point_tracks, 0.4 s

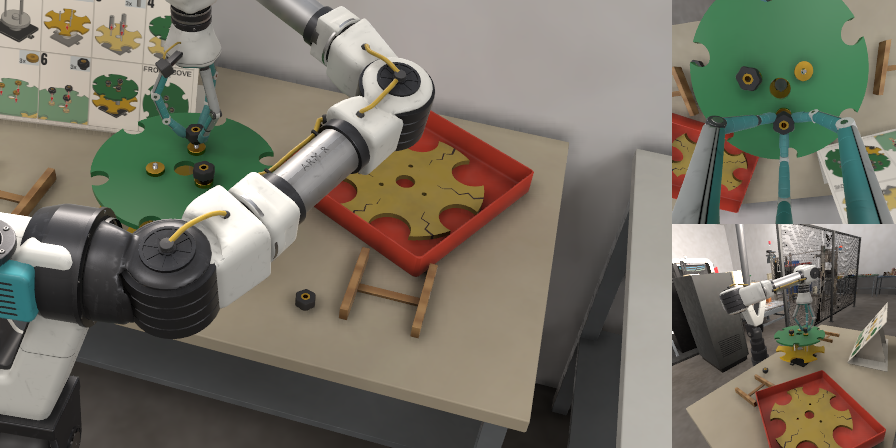R -229 -152 1498, -8 72 69, -60 -58 55, 26, tips 0 -19 198, 16 10 198, -16 10 198. Base. Camera 1140, 7 -73 -68
0: (192.3, 68.0, 1.416)
1: (201.9, 137.3, 1.485)
2: (187.4, 122.6, 1.510)
3: (0.000, -0.019, 0.198)
4: (0.016, 0.010, 0.198)
5: (-0.016, 0.010, 0.198)
base: (0.000, 0.000, 0.000)

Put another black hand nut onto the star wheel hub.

0: (192.4, 71.7, 1.421)
1: (195.0, 139.2, 1.492)
2: (194.5, 127.7, 1.514)
3: (0.000, -0.005, 0.193)
4: (-0.006, -0.003, 0.189)
5: (0.004, -0.002, 0.189)
